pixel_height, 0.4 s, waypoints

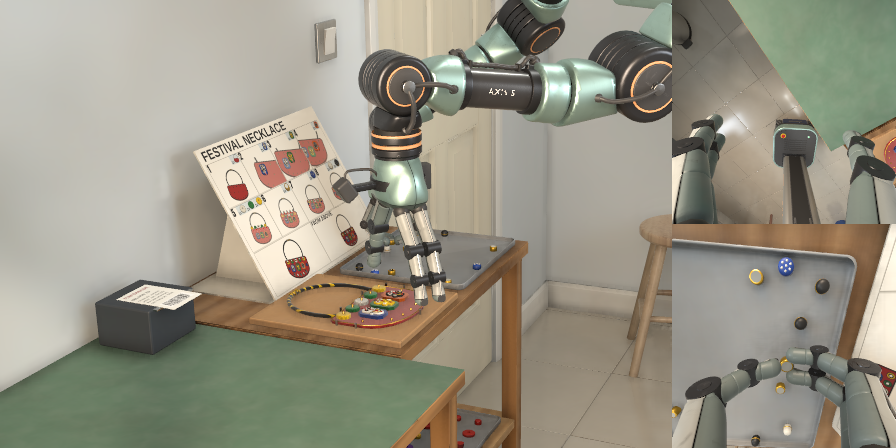R 81 664 2042, 0 100 0, -94 0 35, 4, tips 0 -11 129, 12 10 131, -12 9 131. L 59 455 1286, 0 100 0, -41 0 91, 126, tips 0 75 145, 12 -74 147, -12 -74 147. Base. Camera 699, -1 29 96, 100 4 0

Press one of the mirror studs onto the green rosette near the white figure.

R374265042500499500496t500502499i500498499m500498499 L399272243500500500500 B500500500
